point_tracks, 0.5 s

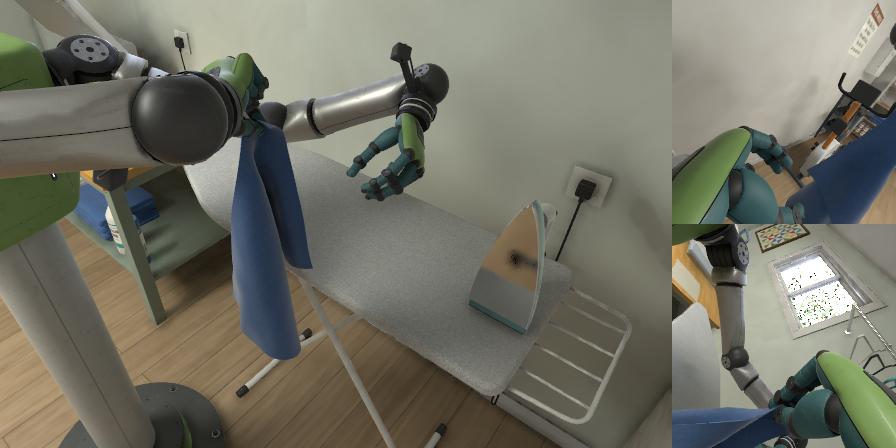R -105 -124 604, 37 22 90, -37 -86 36, 0, tips 14 43 124, 23 48 125, 6 48 125, -10 43 56, -22 42 51. L 43 -71 764, -79 61 4, -42 -58 70, 42, tips 15 -19 124, 24 -75 126, 6 -75 126, -10 -40 66, -21 -39 60. Camera 1590, 0 -77 -63
0: (190.5, 77.5, 0.496)
1: (254.2, 130.6, 0.601)
2: (249.2, 118.1, 0.608)
3: (0.014, 0.043, 0.124)
4: (0.023, 0.048, 0.125)
5: (0.006, 0.048, 0.125)
6: (-0.010, 0.043, 0.056)
7: (-0.022, 0.042, 0.051)
10: (422.2, 131.8, 0.759)
11: (353.4, 168.8, 0.785)
12: (371.0, 188.8, 0.742)
13: (0.015, -0.019, 0.124)
14: (0.024, -0.075, 0.126)
15: (0.006, -0.075, 0.126)
16: (-0.010, -0.040, 0.066)
17: (-0.021, -0.039, 0.060)

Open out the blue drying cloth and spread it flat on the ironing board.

0: (190.5, 77.4, 0.496)
1: (254.1, 130.5, 0.601)
2: (249.1, 118.1, 0.608)
3: (0.019, 0.074, 0.108)
4: (0.018, 0.032, 0.117)
5: (0.005, 0.034, 0.116)
10: (422.3, 131.8, 0.759)
11: (353.4, 168.8, 0.785)
12: (371.0, 188.7, 0.742)
